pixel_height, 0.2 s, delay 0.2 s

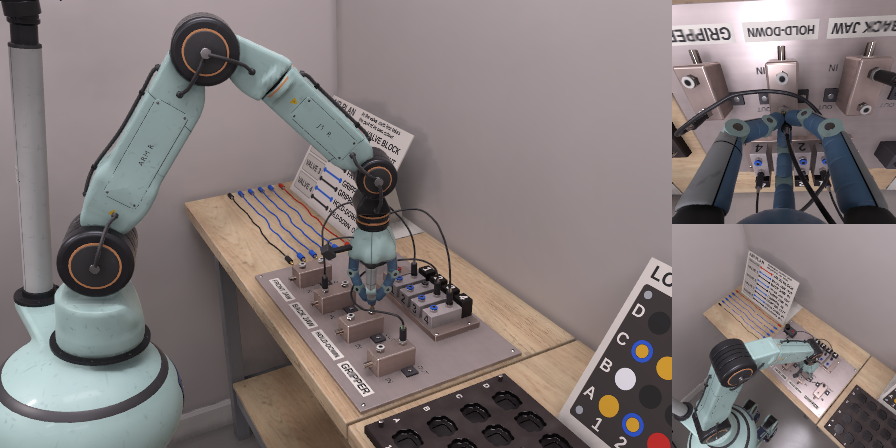R 57 675 1072, 0 100 0, 10 0 100, 6, tips 0 -8 146, 10 4 147, -11 7 146. Camera 755, -1 44 90, 100 2 0

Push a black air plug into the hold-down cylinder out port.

R371298072500500500512t500522486i470484477m528484479
